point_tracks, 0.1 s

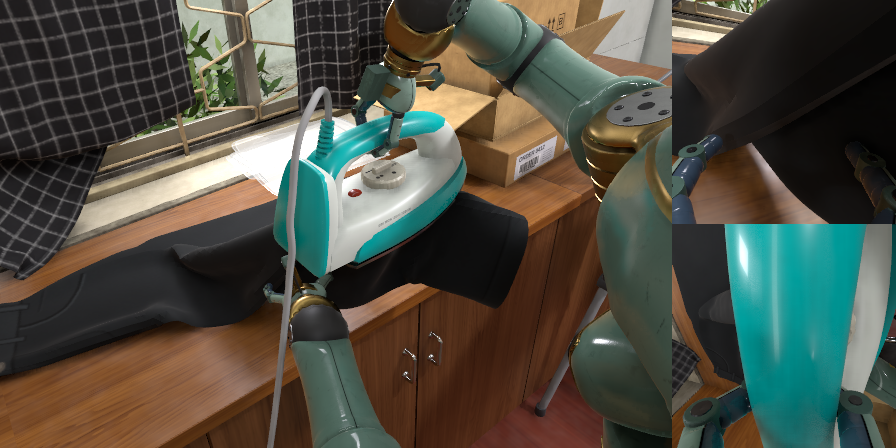R 34 -84 579, -29 69 66, 58 68 -46, 0, tips 0 -4 91, 0 3 92. L -56 76 747, -21 -27 94, 93 -34 11, 70, tips 0 41 97, 0 -40 97. Camera 1357, -6 -83 -55
0: (408.2, 45.6, 0.500)
1: (361.0, 140.7, 0.584)
2: (372.1, 151.9, 0.575)
3: (0.000, -0.004, 0.091)
4: (0.000, 0.003, 0.092)
10: (309.6, 313.6, 0.634)
11: (325.4, 265.6, 0.752)
12: (264.9, 288.3, 0.742)
13: (0.000, 0.041, 0.097)
14: (0.000, -0.040, 0.097)

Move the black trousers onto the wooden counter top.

0: (411.0, 42.4, 0.496)
1: (363.3, 138.9, 0.580)
2: (374.6, 150.1, 0.570)
3: (0.000, 0.017, 0.073)
4: (0.000, -0.028, 0.066)
10: (306.1, 308.9, 0.638)
11: (322.3, 261.9, 0.756)
12: (262.0, 284.6, 0.746)
